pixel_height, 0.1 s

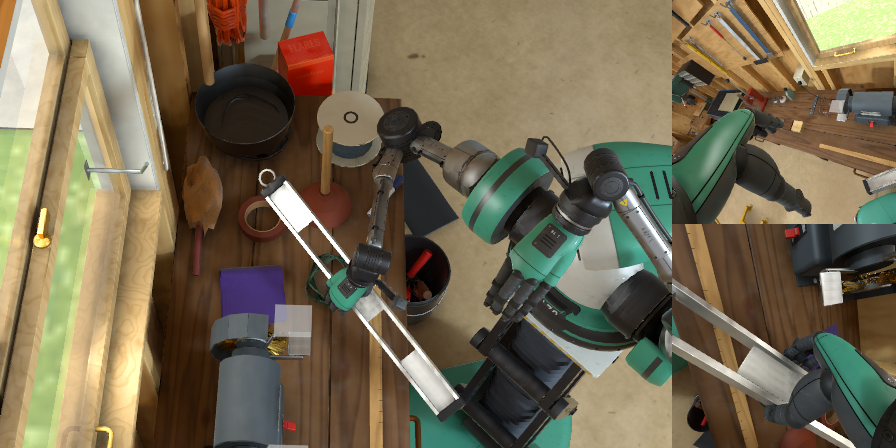R 122 1888 898, 27 85 45, -72 49 -48, 56, tips 14 9 125, 22 80 125, 4 80 125, -13 80 122, -27 79 109. L 322 1270 635, 0 100 0, 72 0 70, 96, tips 15 12 123, 21 -106 124, 4 -106 125, -13 -107 122, -28 -104 102. Camera 2050, 3 87 49, 100 -4 0

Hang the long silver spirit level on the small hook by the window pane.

R342275191511488510485t499541490i500478496m500488497r500494499l500496500 L518278781
